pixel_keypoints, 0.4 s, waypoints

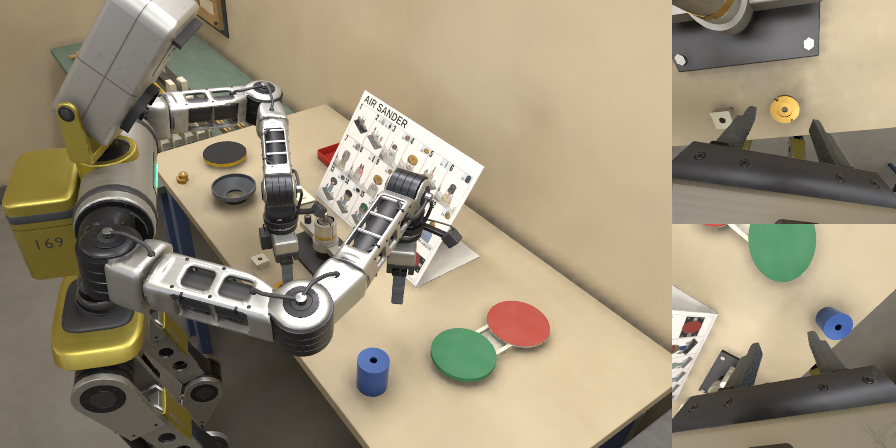R 115 109 1115, 0 79 62, -13 61 -78, 64. L -110 99 1293, -1 79 62, 24 60 -76, 75. Base. Camera 934, 0 -79 -62

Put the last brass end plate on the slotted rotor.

R566511500 L445529522450615520445570520 B500500500
